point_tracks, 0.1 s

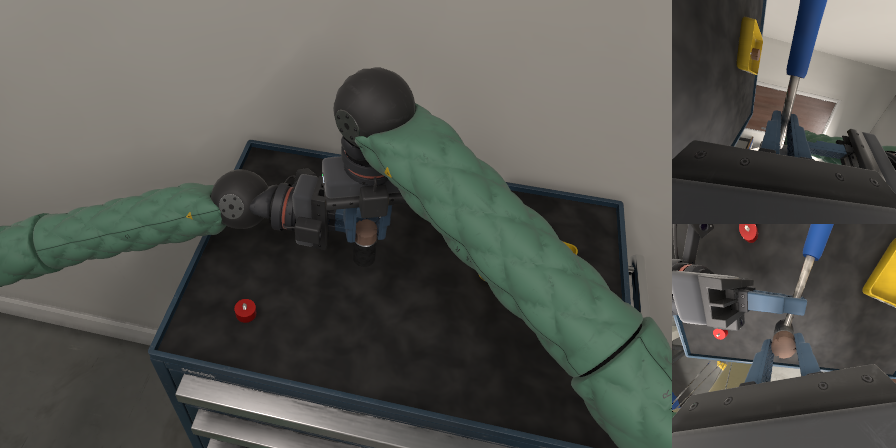R 40 8 840, -1 64 77, 99 -9 9, 30. L 61 1 898, 97 18 -14, 0 -63 -77, 10. Camera 817, 0 -64 -77
0: (369.3, 165.6, 0.748)
1: (346.5, 230.7, 0.838)
2: (383.2, 227.3, 0.842)
10: (297.2, 208.8, 0.916)
11: (378.3, 216.8, 0.886)
12: (377.2, 230.1, 0.910)

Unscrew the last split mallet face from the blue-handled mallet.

0: (370.0, 165.0, 0.747)
1: (348.2, 230.1, 0.837)
2: (382.6, 227.0, 0.841)
10: (297.2, 208.7, 0.915)
11: (378.2, 218.8, 0.890)
12: (377.5, 227.5, 0.905)
